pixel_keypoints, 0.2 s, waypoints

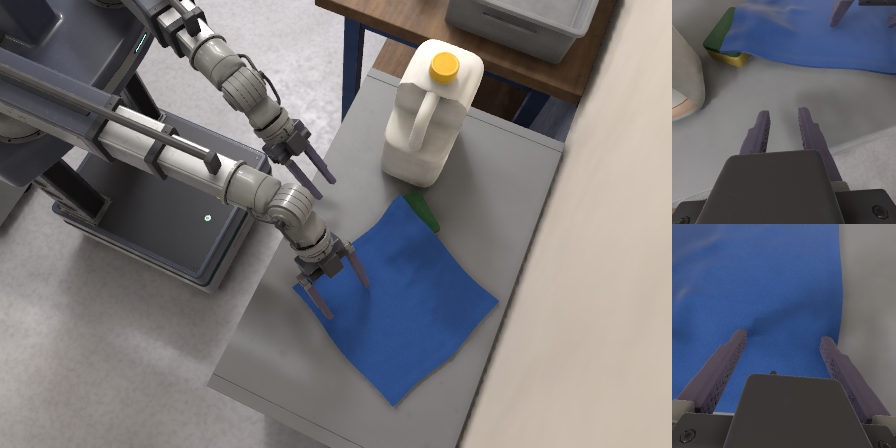R 18 135 1025, 38 68 63, -75 62 -22, 80. L -25 -74 1066, 55 65 51, -63 73 -26, 30. Camera 1042, 1 -33 -95

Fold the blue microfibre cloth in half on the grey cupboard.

R486552502527582508488634509 L449374500478456500494428500
